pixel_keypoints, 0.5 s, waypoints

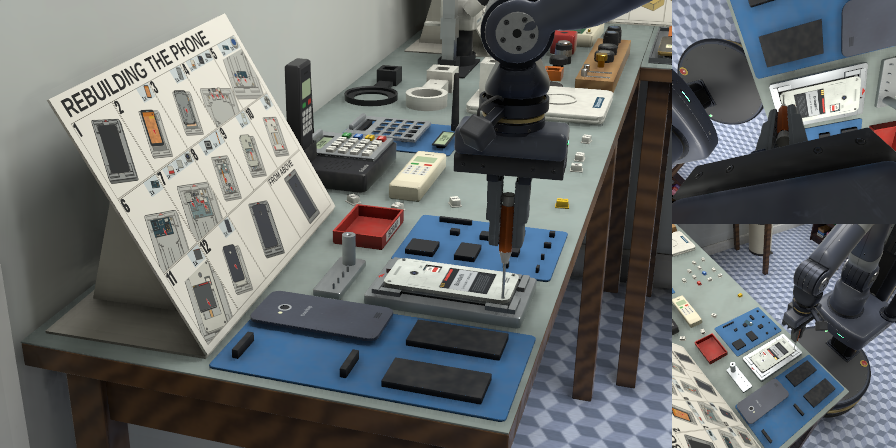R 182 10 1089, 1 92 39, -96 -10 26, 13. Base. Camera 537, -2 -92 -39

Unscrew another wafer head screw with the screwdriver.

R673355501672511511662520490 B500500500
